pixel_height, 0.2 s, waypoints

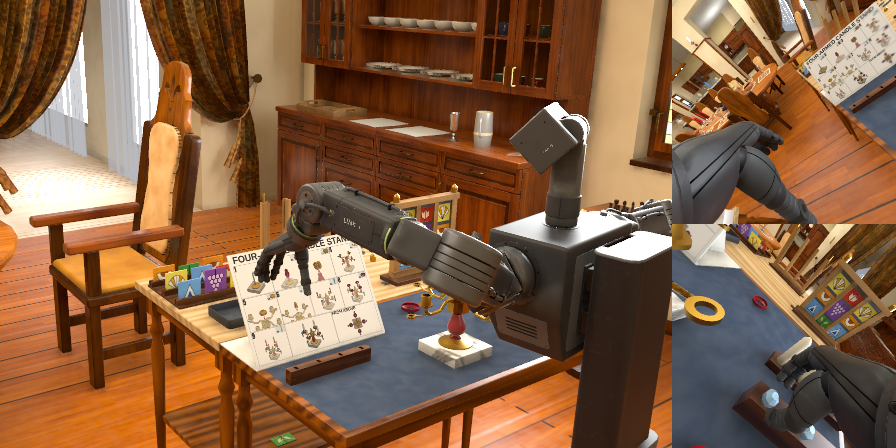R 544 826 2090, 0 100 0, -62 0 79, 33, tips 12 16 104, 20 62 105, 5 62 105, -8 34 55, -18 33 50. L -73 513 1347, 0 100 0, 71 0 -70, 81, tips 13 10 103, 18 -89 104, 3 -90 105, -11 -90 102, -24 -88 86. Base. Camera 918, 1 28 96, 100 -3 0

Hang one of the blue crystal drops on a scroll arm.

R516302078500500500500t500499500i500500500m500500500r500500500l500500499 L288282405500500500500 B500500500
